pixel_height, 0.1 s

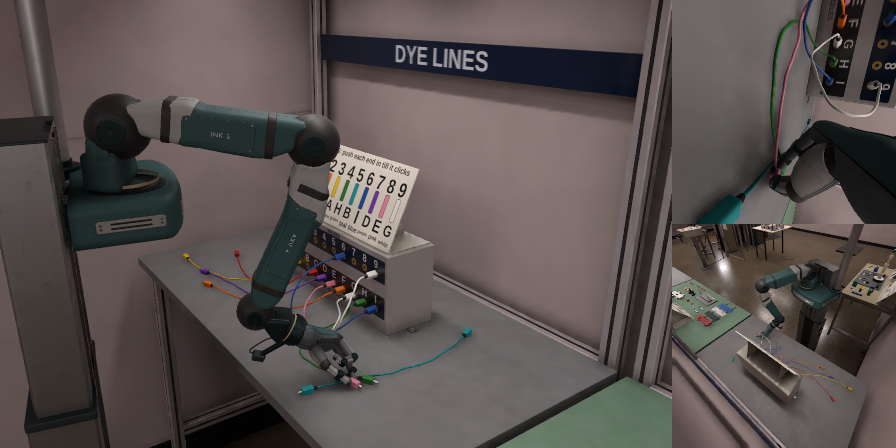R 19 720 1091, 59 63 -51, 62 6 78, 0, tips 14 36 124, 17 59 125, 6 43 71. Base. Camera 737, 0 34 94, 100 1 0

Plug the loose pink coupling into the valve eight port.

R348377016500500500501t504528487i504472486m500500497 B500500500
